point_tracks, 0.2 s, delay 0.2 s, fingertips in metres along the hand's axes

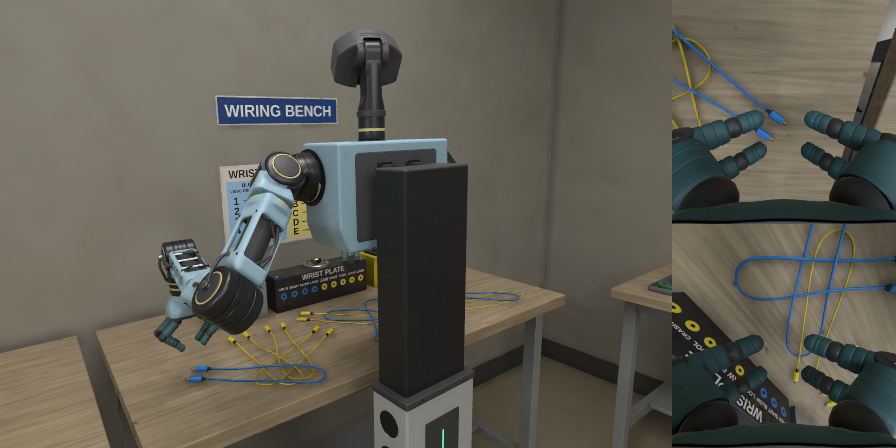R 53 150 1491, 11 98 19, -1 19 -98, 34, tips 19 -25 110, 19 25 110, -19 25 110, -19 -25 110. L -333 287 1049, 8 99 12, -81 14 -58, 34, tips 19 25 110, 19 -25 110, -19 -25 110, -19 25 109. Base. Camera 574, -3 -98 -19
0: (347.1, 233.2, 1.469)
1: (350.9, 266.5, 1.518)
2: (351.3, 271.2, 1.465)
3 thumb: (0.019, -0.025, 0.110)
4 index: (0.019, 0.025, 0.110)
5 middle: (-0.019, 0.025, 0.110)
6 ring: (-0.019, -0.025, 0.110)
10: (183.8, 297.4, 1.034)
11: (178.4, 351.5, 1.033)
12: (201.7, 344.5, 1.064)
13 thumb: (0.019, 0.025, 0.110)
14 index: (0.019, -0.025, 0.110)
15 middle: (-0.019, -0.025, 0.110)
16 ring: (-0.019, 0.025, 0.109)
base: (0.000, 0.000, 0.000)

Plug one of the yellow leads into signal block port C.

0: (347.5, 233.0, 1.466)
1: (351.2, 266.3, 1.516)
2: (351.7, 271.1, 1.462)
3 thumb: (0.019, -0.025, 0.109)
4 index: (0.019, 0.026, 0.110)
5 middle: (-0.019, 0.026, 0.110)
6 ring: (-0.019, -0.026, 0.110)
10: (184.0, 297.5, 1.032)
11: (178.6, 351.7, 1.031)
12: (201.9, 344.7, 1.062)
16 ring: (-0.019, 0.025, 0.110)
base: (0.024, -0.003, -0.035)
